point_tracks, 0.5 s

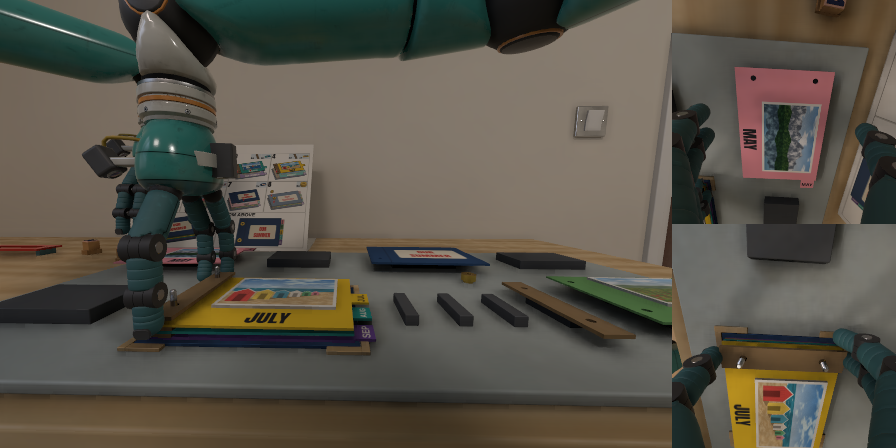R -140 58 235, 1 99 11, -8 -11 99, 101, tips 0 -63 146, 12 50 148, -12 60 146. L -284 -7 405, -1 100 10, 1 -10 100, 126, tips 0 73 145, 12 -71 147, -12 -71 147. Base. Head 1 6. Camera 117, 0 -99 -10
0: (182.5, 156.7, 0.222)
1: (149.6, 311.6, 0.175)
2: (216.5, 265.1, 0.294)
3: (0.000, -0.063, 0.146)
4: (0.012, 0.050, 0.148)
5: (-0.012, 0.060, 0.146)
10: (161.8, 145.6, 0.393)
11: (192.3, 215.8, 0.477)
12: (128.8, 222.9, 0.332)
13: (0.000, 0.073, 0.145)
14: (0.012, -0.071, 0.147)
15: (-0.012, -0.071, 0.147)
base: (0.000, 0.000, 0.000)
head: (0.021, 0.101)

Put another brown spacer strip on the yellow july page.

0: (183.5, 148.7, 0.222)
1: (145.5, 304.0, 0.170)
2: (218.1, 258.6, 0.298)
3: (0.000, -0.068, 0.146)
4: (0.012, 0.055, 0.148)
5: (-0.012, 0.064, 0.146)
10: (161.8, 145.7, 0.393)
11: (192.3, 215.9, 0.477)
12: (128.8, 223.0, 0.332)
13: (0.000, 0.073, 0.146)
head: (0.023, 0.101)
